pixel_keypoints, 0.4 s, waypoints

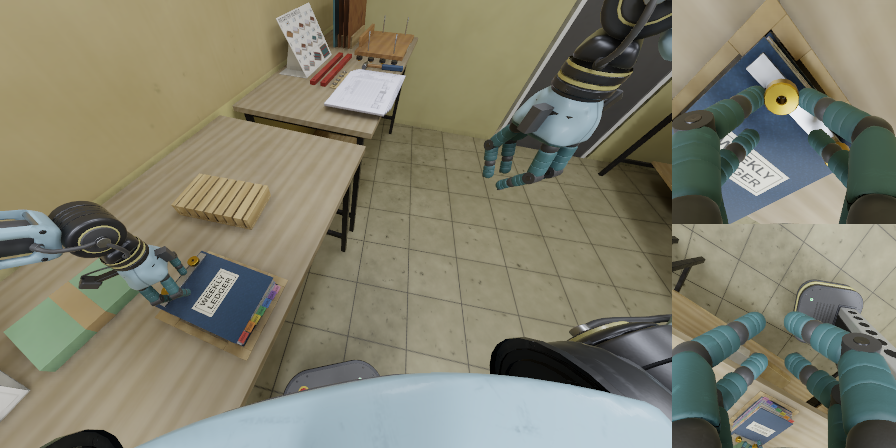R 290 -80 376, 0 60 80, 34 76 -56, 12, tips 18 -21 131, 19 8 131, -19 8 131, -19 -21 131. L -366 139 509, 0 59 80, -49 -70 52, 21, tips 18 17 131, 19 -20 133, -19 -28 131, -19 28 131. Base. Camera 571, 0 -59 -80

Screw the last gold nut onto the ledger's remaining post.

R729318501662418504679438497i500500500m500500500r500500500 L301559488341586485336603495t500495498i500510497m500500500r500500500 B500500500
